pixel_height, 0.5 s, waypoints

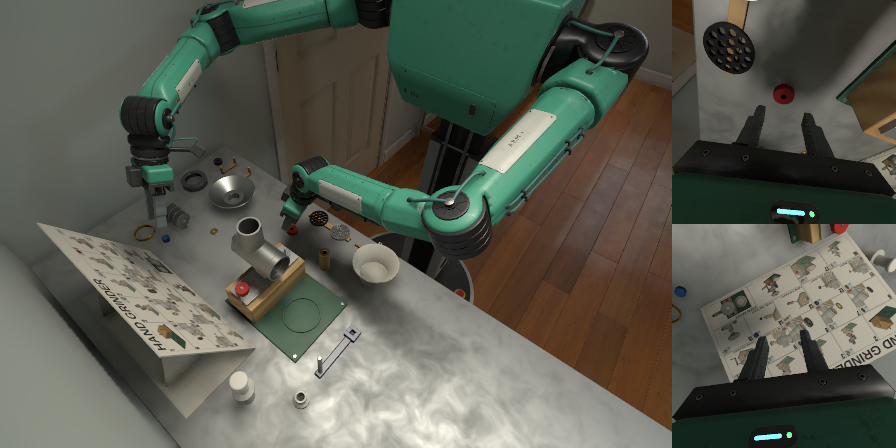R -368 620 520, -8 89 -45, 64 -30 -71, 41. L -110 802 672, -31 94 14, -41 0 -91, 48. Base. Camera 864, 1 77 63, 100 -2 0

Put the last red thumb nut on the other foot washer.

R156217244 L291228016
